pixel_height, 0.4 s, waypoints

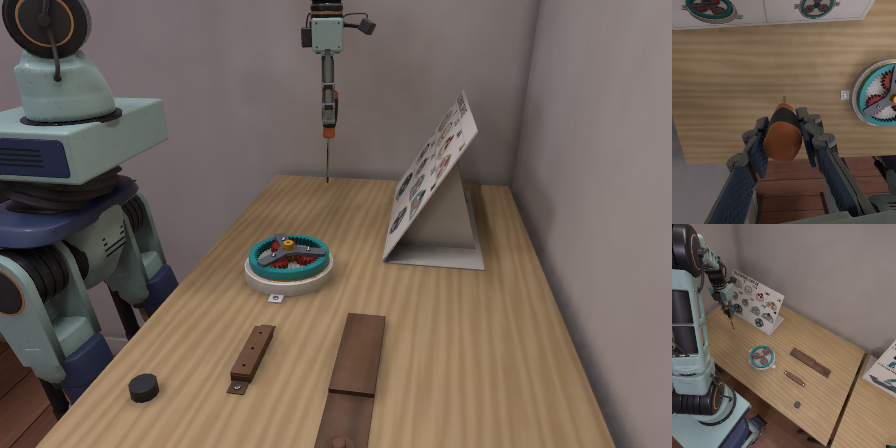R -18 212 1033, 0 100 0, 4 0 -100, 32. Base. Camera 466, 0 42 91, 100 1 0

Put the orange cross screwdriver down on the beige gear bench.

R310113235498504446491 B500500500
